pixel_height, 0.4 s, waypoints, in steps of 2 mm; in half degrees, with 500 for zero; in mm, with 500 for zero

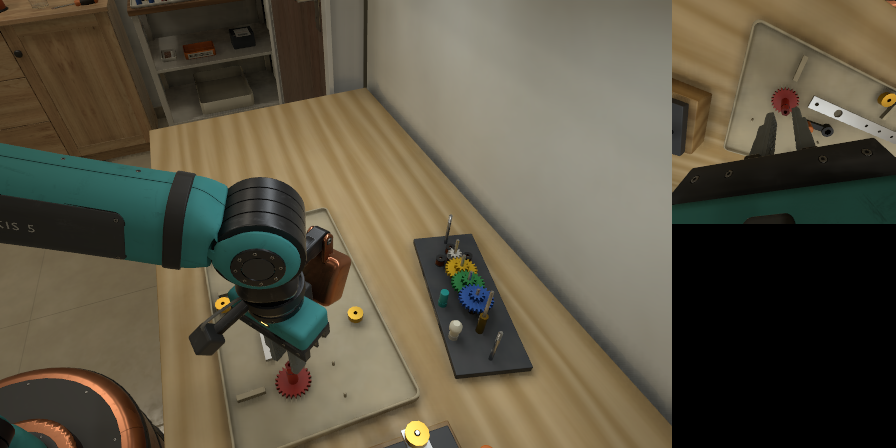R -83 504 287, 0 100 0, -82 0 57, 23. Camera 1381, -3 69 73, 100 4 0

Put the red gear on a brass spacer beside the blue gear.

R289370418
